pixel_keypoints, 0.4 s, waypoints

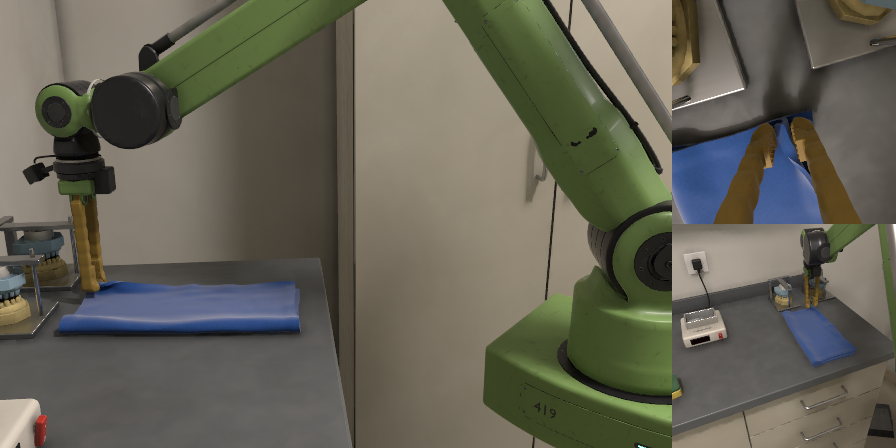R -370 83 996, 1 96 28, 0 -28 96, 14. Camera 392, -1 -96 -28

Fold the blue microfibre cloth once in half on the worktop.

R256460526261577526268566525
